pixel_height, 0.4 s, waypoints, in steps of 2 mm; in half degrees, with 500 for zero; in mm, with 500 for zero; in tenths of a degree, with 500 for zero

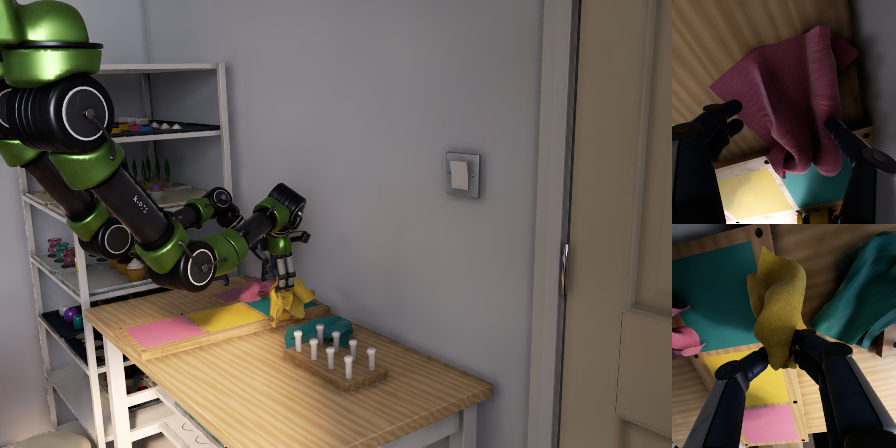R -148 500 1591, 5 100 4, 49 1 -87, 0, tips 0 -5 145, 12 6 146, -12 5 147. L -275 550 1830, 0 100 0, 99 0 15, 90, tips 0 54 145, 12 -53 147, -12 -53 146. Base. Camera 1383, -1 21 98, 100 3 0

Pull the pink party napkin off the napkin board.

R281285441t500531478i500475485m500475485 L246290397500499500499t500500500i500500500m500500500 B500500500
